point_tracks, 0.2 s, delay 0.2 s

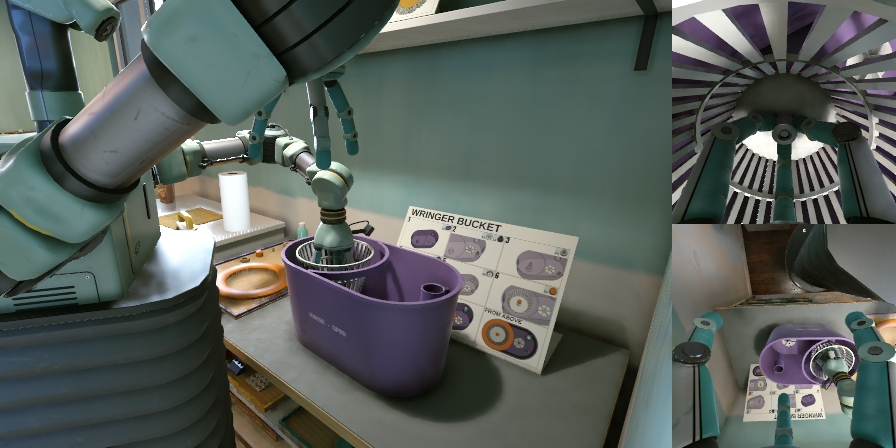R -35 -99 501, 1 96 30, -24 -28 93, 142, tips 0 -82 147, 71 41 147, -71 41 147. L -3 135 897, 2 95 30, 77 18 -61, 22, tips 0 20 145, 17 -9 145, -16 -9 145. Base. Camera 1332, -1 -96 -29
0: (306.6, 52.3, 0.465)
1: (322.1, 156.8, 0.425)
2: (299.8, 144.3, 0.576)
3: (0.000, -0.082, 0.147)
4: (0.071, 0.041, 0.147)
5: (-0.071, 0.041, 0.147)
10: (332.7, 231.9, 0.861)
11: (340.7, 281.3, 0.885)
12: (327.4, 276.7, 0.910)
13: (0.000, 0.020, 0.145)
14: (0.017, -0.009, 0.145)
15: (-0.016, -0.009, 0.145)
base: (0.000, 0.000, 0.000)

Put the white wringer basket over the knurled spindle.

0: (306.7, 52.3, 0.465)
1: (322.0, 156.8, 0.426)
2: (299.7, 144.2, 0.576)
10: (332.7, 236.1, 0.864)
11: (338.3, 284.4, 0.892)
12: (329.8, 281.4, 0.908)
13: (0.000, 0.008, 0.140)
14: (0.002, 0.000, 0.137)
15: (-0.003, 0.000, 0.138)
